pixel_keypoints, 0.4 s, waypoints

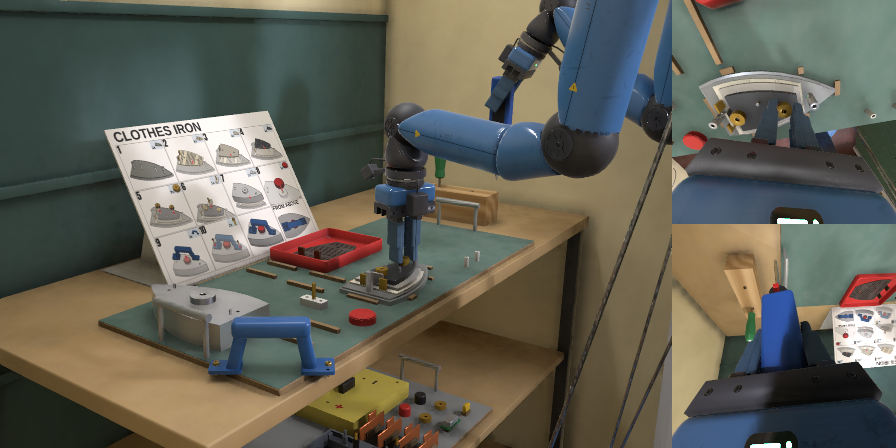R 340 -256 1513, -46 78 44, -44 23 -87, 46. L 117 52 1244, 0 97 26, 87 -13 48, 21. Base. Camera 427, 1 -97 -26

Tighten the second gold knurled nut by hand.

R691243499662316497655319502 L568442499571543492559543506 B500500500
